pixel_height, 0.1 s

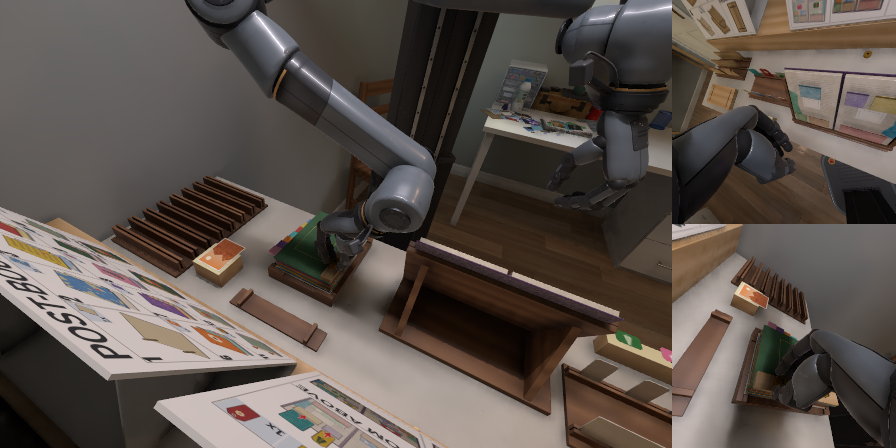R 29 430 411, 0 100 0, -68 0 74, 15, tips 17 30 123, 25 60 124, 6 63 124, -13 41 61. L 386 242 408, -13 90 43, -42 -44 79, 10, tips 17 -33 124, 25 -60 124, 6 -61 125, -14 -61 121. Base. Camera 513, 5 64 77, 100 -8 0

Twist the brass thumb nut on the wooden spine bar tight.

R333259082500530500485t501508498i500499500m500498499r500501497 L561191271500500500501t500500500i500500500m500501499r500500500 B500500500
